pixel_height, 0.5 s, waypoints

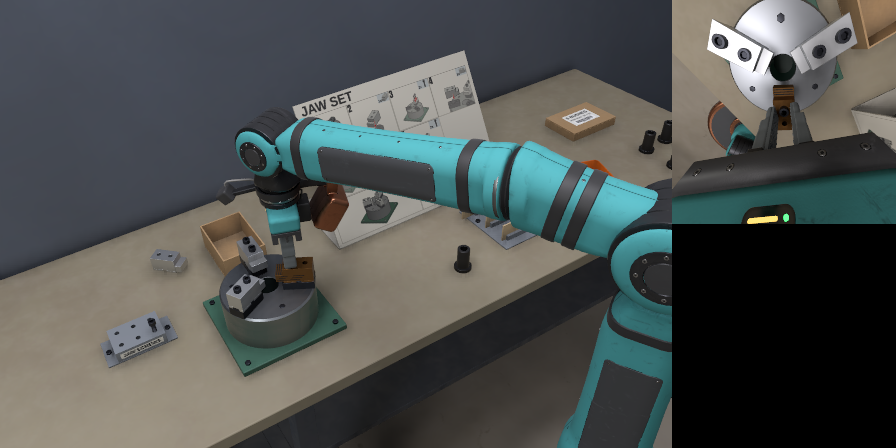R -132 710 820, 0 100 0, -18 0 98, 19. Camera 858, -5 62 78, 100 7 0

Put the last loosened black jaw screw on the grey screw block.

R288255148500521500481
